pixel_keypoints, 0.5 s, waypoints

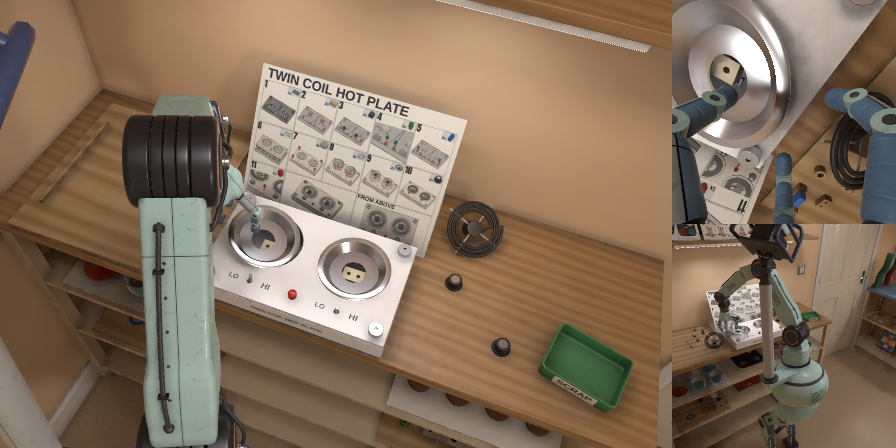R -212 -7 1177, 5 62 78, -94 -24 26, 88, tips 0 -55 147, 44 25 147, -44 25 147. Base. Camera 1030, 5 -60 -80

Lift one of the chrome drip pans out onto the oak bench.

R381433501414500500384491496t500518500i480489500m520489500
